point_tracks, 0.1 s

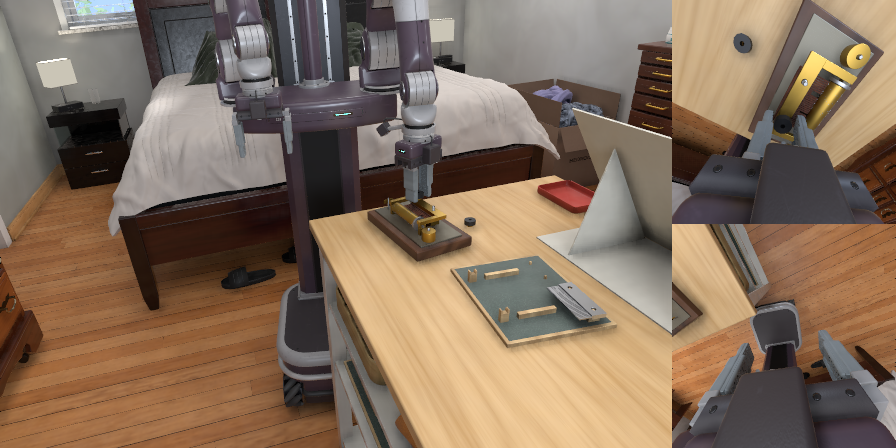R -156 -168 1067, 7 89 45, -100 8 0, 94. L 180 -68 1045, 7 89 45, -78 34 -53, 32. Base. Camera 505, -7 -89 -45
0: (257.3, 93.6, 1.012)
1: (290.6, 145.7, 1.067)
2: (239.7, 150.0, 1.066)
10: (417.5, 138.6, 0.991)
11: (409.1, 195.3, 1.031)
12: (425.4, 188.2, 1.059)
base: (0.000, 0.000, 0.000)

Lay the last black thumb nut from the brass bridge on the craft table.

0: (257.2, 93.6, 1.012)
1: (290.5, 145.8, 1.067)
2: (239.7, 150.0, 1.066)
10: (417.8, 138.6, 0.991)
11: (406.3, 193.4, 1.041)
12: (428.7, 189.9, 1.049)
